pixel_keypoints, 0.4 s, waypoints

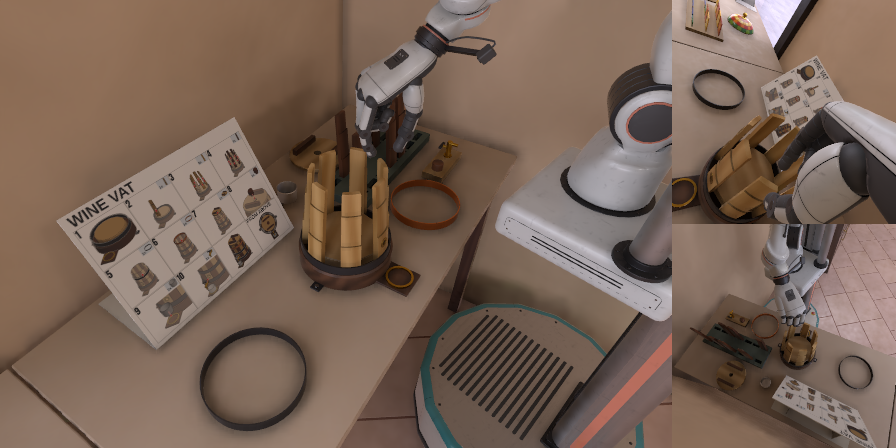R 98 -154 884, 0 74 67, -95 20 -23, 19, tips 21 38 177, 22 95 178, 9 62 105, -14 57 94, -30 56 84. Camera 1533, 0 -73 -68

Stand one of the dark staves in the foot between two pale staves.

R553254576561337565540338575t500498500i500502500m500500500r500500500l500500500
